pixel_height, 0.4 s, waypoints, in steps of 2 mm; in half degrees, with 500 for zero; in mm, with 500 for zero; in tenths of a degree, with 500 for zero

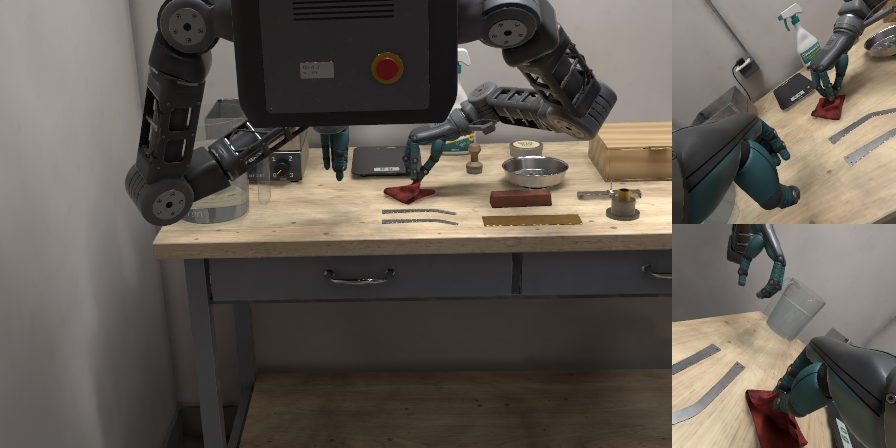R 147 664 2004, -34 94 -1, -94 -34 -3, 0, tips 14 38 125, 21 50 126, 4 49 126, -12 46 122. L -17 592 1841, 1 100 6, -4 6 -100, 36, tips 15 -21 124, 21 -72 125, 4 -73 125, -13 -72 121. Base. Camera 1622, -2 36 93, 100 4 0

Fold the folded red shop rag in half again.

R423179470500478502500t502518494i498489496m501493497 L339168515500500500499t500500500m500499500r500500500 B500500500
